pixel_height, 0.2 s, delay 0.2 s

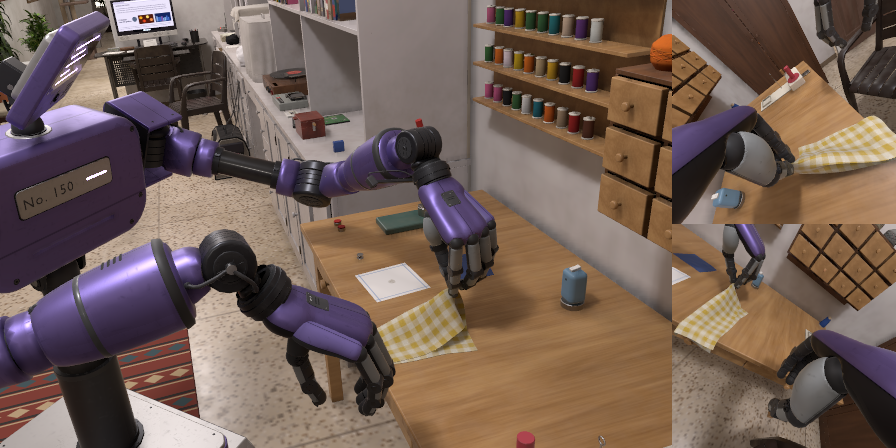R -54 713 840, 0 100 0, 100 0 9, 50, tips 26 44 217, 37 120 219, 7 120 219, -22 121 213, -48 125 191. L 214 735 1211, 6 100 1, -41 2 91, 0, tips 24 -73 217, 37 -94 222, 7 -85 218, -22 -88 213, -48 -92 191. Camera 860, -4 42 91, 100 9 0

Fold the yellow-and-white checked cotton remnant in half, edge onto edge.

R339389147500500500501t500500500m500500499r500500499l500500500 L448254207506512484500t505475491i498521492m501505498r500499500l500500500
